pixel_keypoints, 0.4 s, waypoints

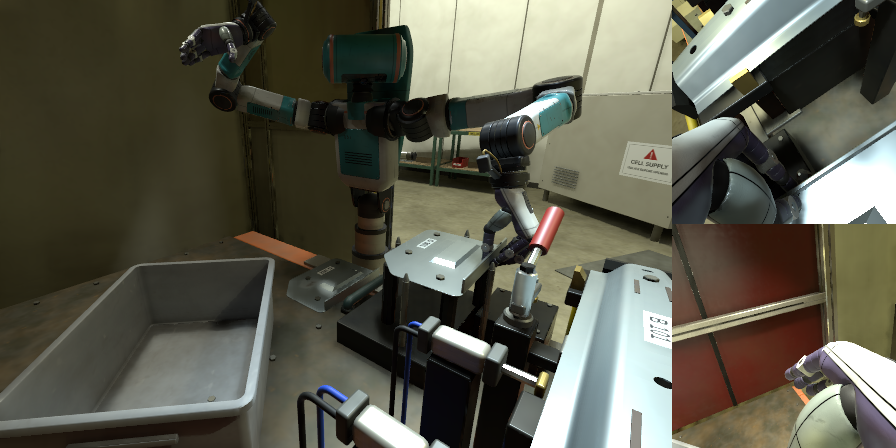R -312 -412 822, 2 87 -50, -99 -6 -14, 93, tips 15 -10 122, 21 103 119, 4 105 123, -13 105 119, -28 102 98. L 291 66 630, -40 80 46, -69 -59 43, 0, tips 15 -40 121, 20 -54 121, 4 -57 122, -12 -56 119, -28 -54 107. Camera 468, -1 -94 -33

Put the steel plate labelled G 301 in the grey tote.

L698465492652541491658548495t505469482i499516493m500510496r500504498l500501500
